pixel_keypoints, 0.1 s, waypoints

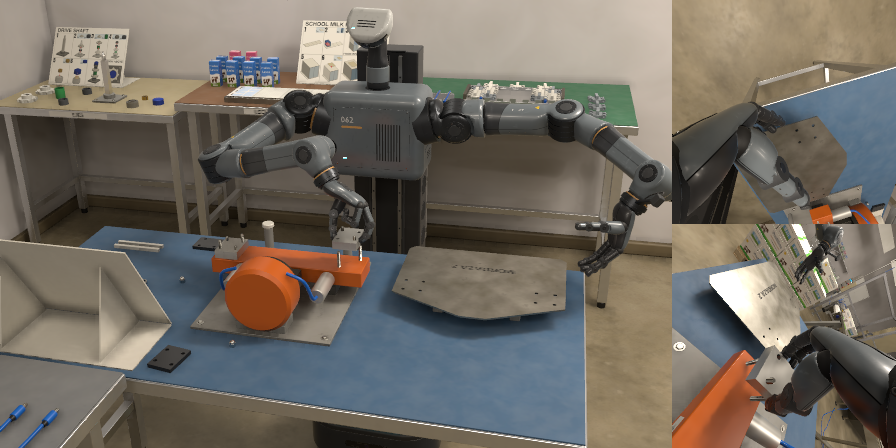R 34 28 1929, -5 99 10, 97 8 -25, 54, tips 16 8 124, 26 78 125, 6 78 124, -13 42 57. L 572 56 1839, -95 32 -1, -29 -86 -43, 96, tips 17 13 122, 29 -106 123, 6 -107 125, -18 -107 121. Base. Camera 990, -3 -91 -41

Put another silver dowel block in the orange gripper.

R517447502502519501526522502t502531495i499483497m500485496r500499500 L794510500742503500749566500t500500500i500500500m500500500r500500500 B500500500
